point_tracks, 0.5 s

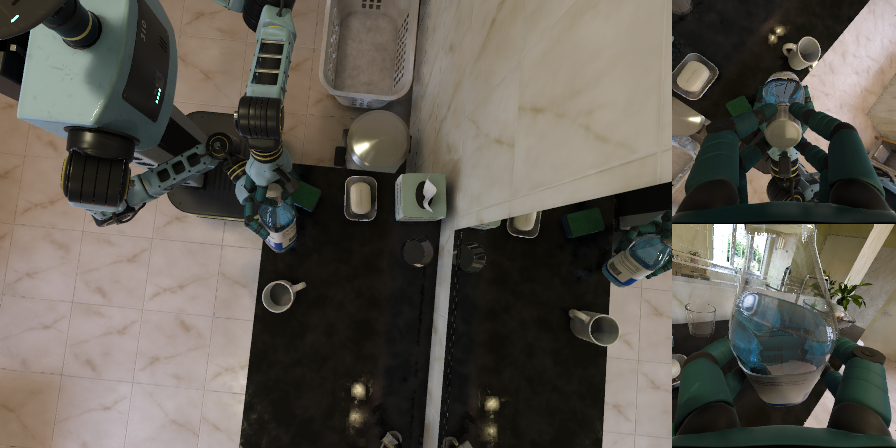R -137 -1 996, 58 82 -1, -76 54 -36, 63, tips 18 -41 131, 19 38 131, -19 40 131, -19 -41 131. L -132 -64 888, -4 51 86, -78 53 -35, 10, tips 20 12 130, 19 -14 130, -19 -14 130, -19 13 130. Camera 1189, 0 -8 -100
0: (247.6, 181.3, 0.997)
1: (290.9, 213.4, 1.011)
2: (262.3, 232.3, 0.981)
3: (0.018, -0.041, 0.131)
4: (0.019, 0.038, 0.131)
5: (-0.019, 0.040, 0.131)
6: (-0.019, -0.041, 0.131)
10: (266.7, 155.6, 0.785)
11: (266.5, 196.2, 0.882)
12: (278.4, 189.0, 0.893)
13: (0.020, 0.012, 0.130)
14: (0.019, -0.014, 0.130)
15: (-0.019, -0.014, 0.130)
16: (-0.019, 0.013, 0.130)

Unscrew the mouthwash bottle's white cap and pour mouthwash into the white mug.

0: (247.5, 181.1, 0.997)
1: (288.3, 214.9, 1.008)
2: (264.7, 230.4, 0.983)
3: (0.019, -0.025, 0.129)
4: (0.019, 0.011, 0.125)
5: (-0.019, 0.012, 0.126)
6: (-0.019, -0.013, 0.126)
10: (267.2, 155.1, 0.783)
11: (274.2, 196.0, 0.882)
12: (271.9, 188.5, 0.891)
13: (0.018, -0.010, 0.117)
14: (0.019, 0.020, 0.108)
15: (-0.019, 0.020, 0.107)
16: (-0.019, -0.021, 0.108)
